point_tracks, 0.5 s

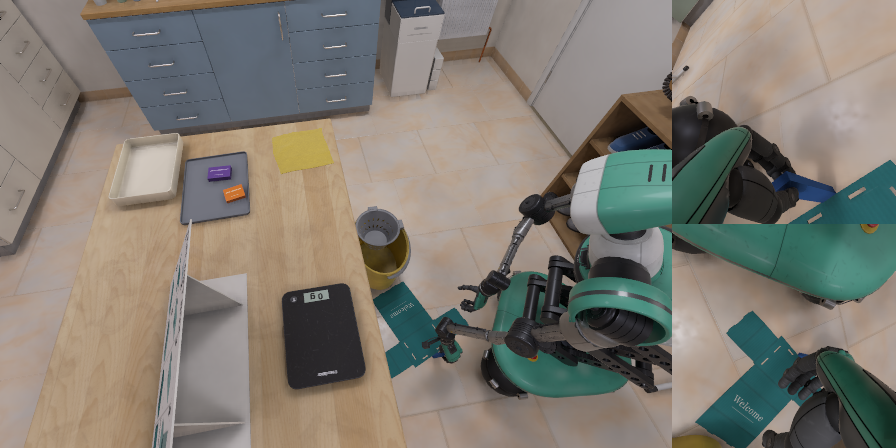R 543 303 1386, -54 5 84, 39 90 20, 50, tips 15 14 124, 21 79 126, 4 79 126, -12 80 122, -27 82 110. L 480 581 1450, 1 39 92, -51 -79 34, 8, tips 15 -34 124, 21 -57 126, 4 -57 126, -12 -50 122, -27 -52 109. Base. Camera 1657, -2 -55 -83
0: (488.9, 298.3, 1.285)
1: (459.9, 287.0, 1.379)
2: (465.1, 301.1, 1.393)
3: (0.015, 0.014, 0.124)
4: (0.021, 0.079, 0.126)
5: (0.004, 0.079, 0.126)
6: (-0.012, 0.080, 0.122)
7: (-0.027, 0.082, 0.110)
10: (451.1, 352.5, 1.340)
11: (440.7, 350.4, 1.455)
12: (444.5, 356.1, 1.445)
13: (0.015, -0.034, 0.124)
14: (0.021, -0.057, 0.126)
15: (0.004, -0.057, 0.126)
16: (-0.012, -0.050, 0.122)
17: (-0.027, -0.052, 0.109)
base: (0.000, 0.000, 0.000)

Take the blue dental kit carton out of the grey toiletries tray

0: (488.8, 298.3, 1.285)
1: (459.9, 287.0, 1.379)
2: (465.1, 301.1, 1.393)
7: (-0.027, 0.081, 0.109)
10: (447.9, 350.1, 1.345)
11: (438.4, 348.9, 1.459)
12: (441.2, 353.0, 1.452)
13: (0.016, -0.044, 0.121)
14: (0.020, -0.051, 0.124)
15: (0.005, -0.053, 0.124)
